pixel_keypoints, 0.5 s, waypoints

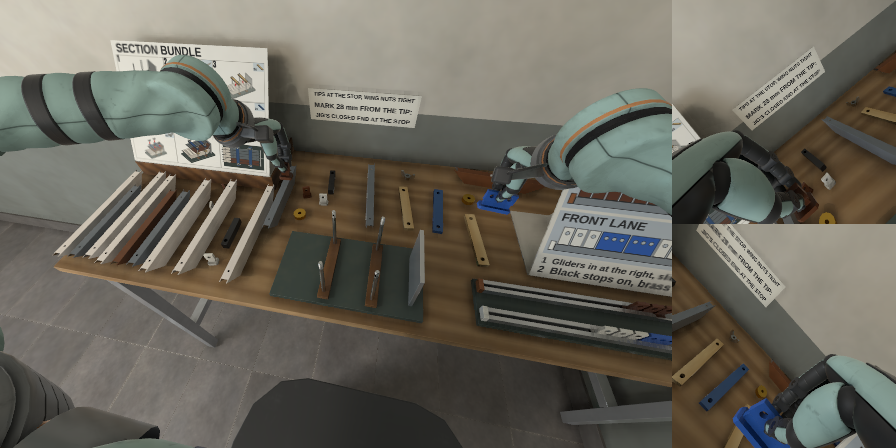R 273 -50 442, 4 58 81, 21 -80 56, 0, tips 12 34 104, 18 44 105, 3 44 104. L -98 -111 499, 22 63 75, -23 78 -58, 0, tips 13 -34 104, 18 -47 105, 3 -47 105. Base. Head 12 46. Camera 545, -2 -62 -79

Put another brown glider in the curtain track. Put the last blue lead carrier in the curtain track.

R705362498t501505498i499495498m500498499 L419318497t503491497i499507497m500504498 B469350501 E501500
